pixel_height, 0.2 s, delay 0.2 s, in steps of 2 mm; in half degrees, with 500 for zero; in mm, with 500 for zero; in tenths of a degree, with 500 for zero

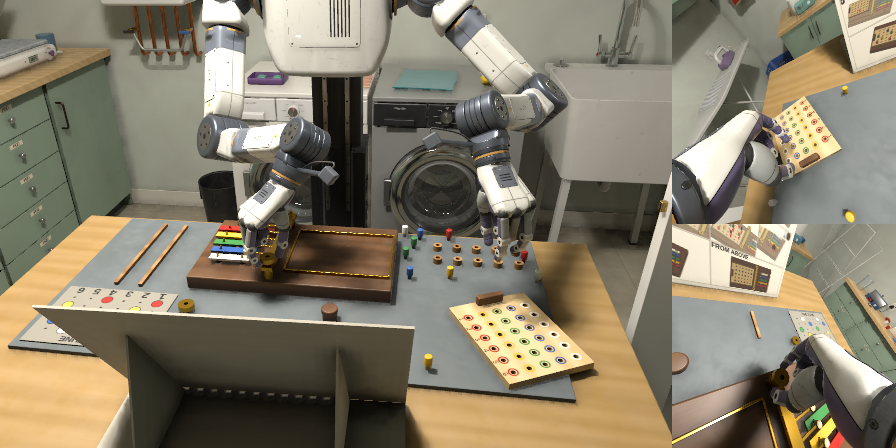R -138 555 894, 0 100 0, -81 1 -58, 19, tips 14 23 124, 16 70 126, 7 44 71, -10 41 64, -21 41 57. L 259 502 832, 0 100 1, -30 -1 95, 12, tips 11 -26 124, 21 -72 125, 6 -34 78, -12 -67 121, -18 -33 68. Base. Camera 1490, -1 48 88, 100 2 0

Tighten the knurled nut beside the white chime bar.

R266255468500500500486t485511500i516491499m500500500r500500500l500500500 L492244494500500500499t500500500i500500500m500500500r500500499l500500500 B500500500
